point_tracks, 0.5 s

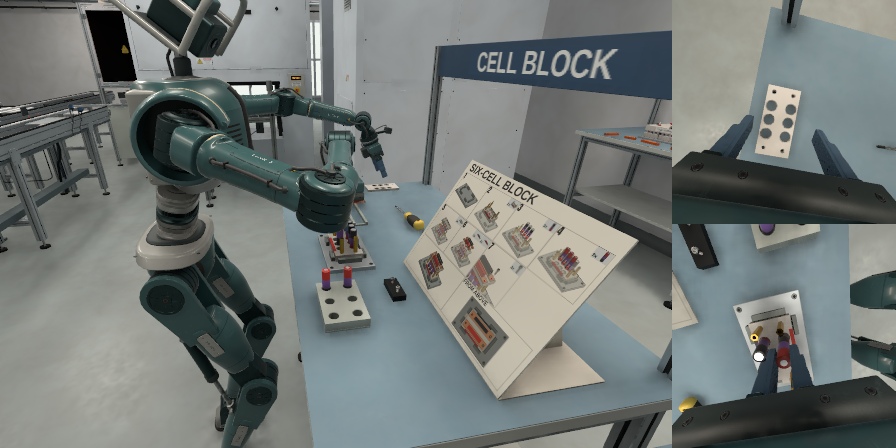R 10 5 925, 1 91 42, -98 8 -16, 17. L 177 -210 1433, 37 82 44, 16 41 -90, 82. Base. Camera 484, -1 -91 -42
0: (338.9, 179.9, 0.875)
1: (346.0, 224.4, 0.928)
2: (331.8, 225.5, 0.922)
10: (369.8, 142.0, 1.380)
11: (383.5, 173.6, 1.387)
12: (376.4, 166.4, 1.479)
base: (0.000, 0.000, 0.000)

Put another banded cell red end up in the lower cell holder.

0: (338.9, 179.8, 0.875)
1: (342.8, 224.6, 0.927)
2: (335.1, 225.3, 0.923)
10: (370.2, 143.3, 1.387)
11: (384.0, 174.6, 1.394)
12: (376.5, 167.5, 1.486)
